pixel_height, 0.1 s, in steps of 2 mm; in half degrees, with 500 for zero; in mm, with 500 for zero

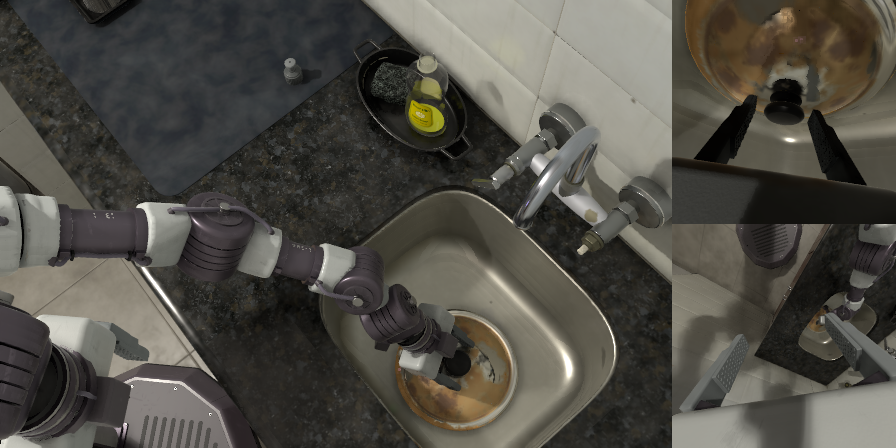R -259 622 82, 0 100 0, 11 0 99, 104. L 83 1251 244, 51 84 -19, 36 0 93, 68. Camera 1935, -10 92 38, 99 11 0

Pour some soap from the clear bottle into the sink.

R118416656500500500500 L460364342
